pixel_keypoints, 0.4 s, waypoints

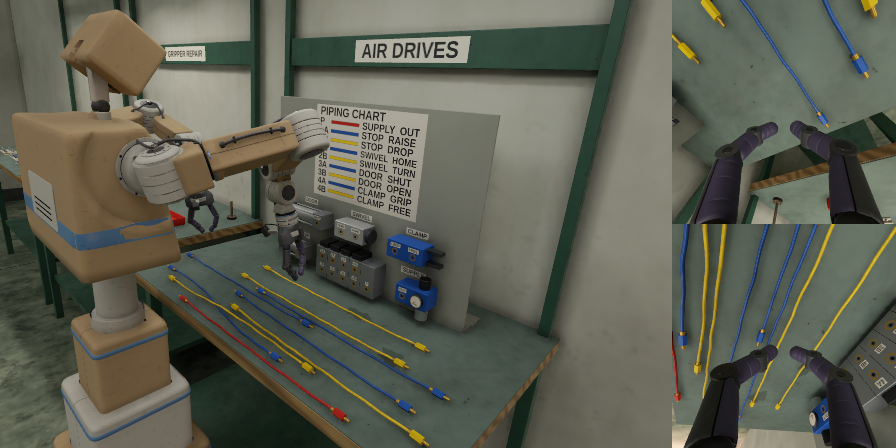R -107 136 1178, 15 94 31, 41 -34 85, 13, tips 0 -16 146, 0 14 146. L -455 15 1482, 6 87 49, -97 16 -16, 13, tips 0 15 146, 0 -15 147. Base. Camera 631, 6 -95 -31

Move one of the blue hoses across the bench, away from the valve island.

R455537500454601501462594499t500501499i500500500 L361475523359524508370520519t500500500i500500500 B500500500
